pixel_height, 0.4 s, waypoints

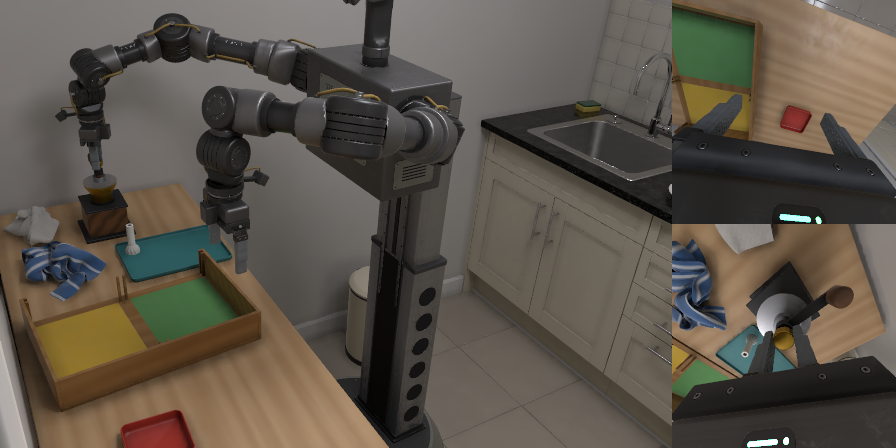R -637 796 1722, 0 100 0, -9 0 100, 26. L -178 684 1095, 0 100 0, 53 0 -85, 110. Base. Camera 1010, 2 49 87, 100 -5 0

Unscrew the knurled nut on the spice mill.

R096162213500384500474 L226251326 B500500500
